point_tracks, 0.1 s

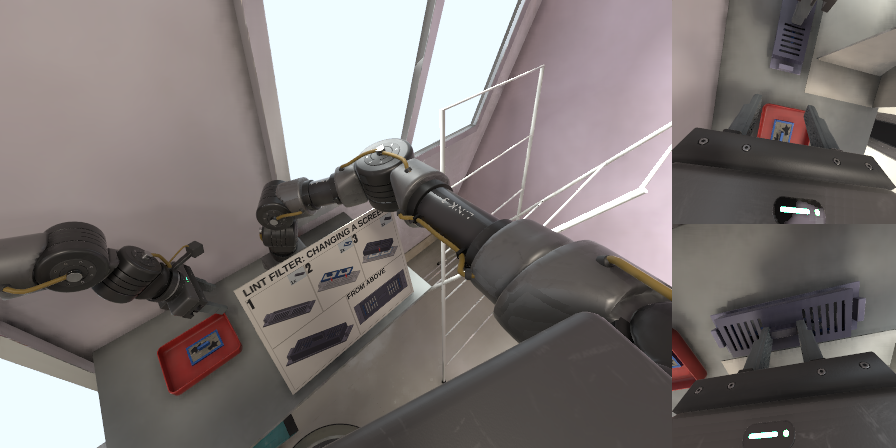R -138 147 763, -6 63 77, 78 -45 43, 35. L -285 175 622, 33 43 84, 62 57 -54, 60. Base. Camera 1591, 0 -69 -73
0: (283.5, 251.3, 0.670)
1: (279.1, 279.2, 0.751)
2: (295.4, 269.0, 0.774)
10: (170.8, 285.2, 0.521)
11: (220.7, 309.9, 0.600)
12: (207.9, 285.4, 0.643)
base: (0.000, 0.000, 0.000)

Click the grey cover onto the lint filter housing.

0: (283.5, 251.8, 0.670)
1: (284.4, 276.3, 0.758)
2: (290.4, 272.6, 0.767)
10: (170.8, 285.4, 0.520)
11: (220.7, 310.1, 0.600)
12: (207.9, 285.6, 0.643)
